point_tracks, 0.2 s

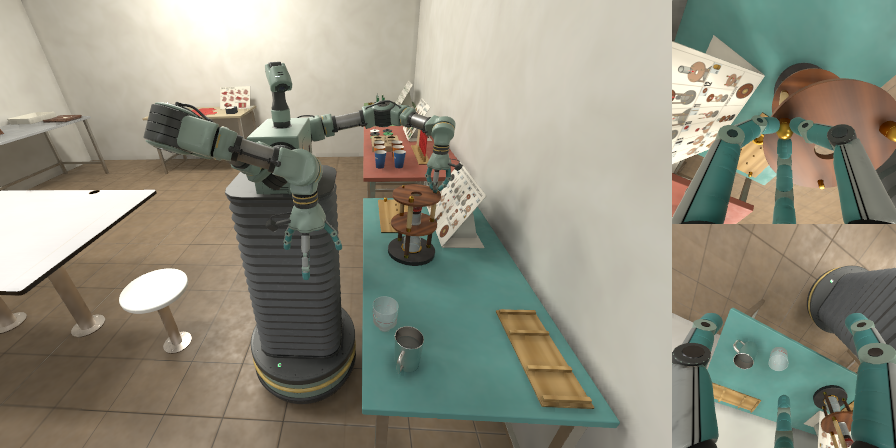R -66 80 842, 4 86 50, 7 -51 86, 142, tips 0 -82 147, 71 41 147, -71 41 147. L 410 -148 1313, 4 86 50, -43 47 -77, 15, tips 0 16 146, 13 -7 146, -14 -7 145. Base. Camera 867, -4 -86 -50
0: (305.9, 213.3, 0.781)
1: (305.2, 273.2, 0.772)
2: (313.6, 236.7, 0.911)
3: (0.000, -0.082, 0.147)
4: (0.071, 0.041, 0.147)
5: (-0.071, 0.041, 0.147)
10: (438.7, 158.7, 1.253)
11: (434.3, 188.6, 1.300)
12: (436.0, 185.2, 1.327)
13: (0.000, 0.016, 0.146)
14: (0.013, -0.007, 0.146)
15: (-0.014, -0.007, 0.145)
base: (0.000, 0.000, 0.000)

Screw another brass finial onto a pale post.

0: (306.0, 213.3, 0.781)
1: (305.3, 273.2, 0.772)
2: (313.6, 236.7, 0.911)
10: (438.7, 159.3, 1.254)
11: (434.2, 189.4, 1.299)
12: (436.0, 185.7, 1.330)
13: (0.000, 0.019, 0.145)
14: (0.016, -0.009, 0.145)
15: (-0.016, -0.009, 0.144)
